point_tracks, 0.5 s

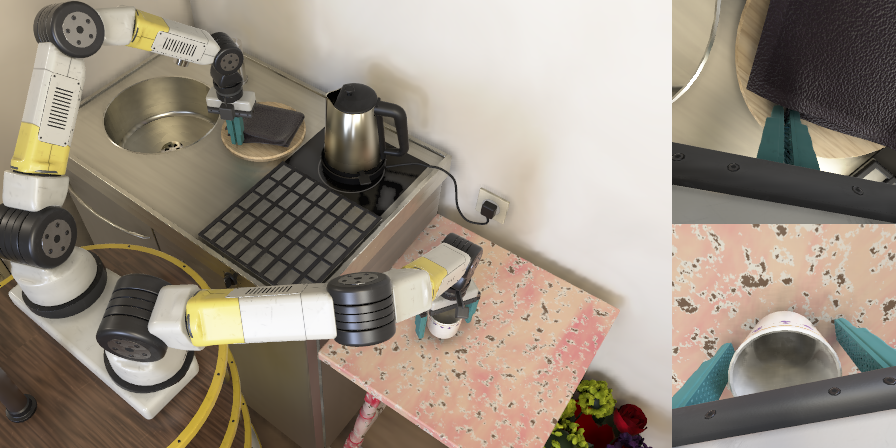R 249 231 1537, 1 64 77, -94 26 -21, 110. L -253 -220 1707, 1 64 77, 98 14 -13, 4. Camera 2089, -1 -64 -77
0: (449.3, 293.8, 1.445)
1: (468.0, 314.6, 1.551)
2: (417.1, 331.2, 1.523)
10: (230.4, 101.0, 1.614)
11: (241.1, 138.0, 1.705)
12: (232.0, 136.8, 1.708)

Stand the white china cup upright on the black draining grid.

0: (449.4, 293.9, 1.445)
1: (457.6, 318.1, 1.545)
2: (428.1, 327.8, 1.529)
10: (230.4, 101.2, 1.615)
11: (240.3, 138.1, 1.706)
12: (232.8, 137.1, 1.708)
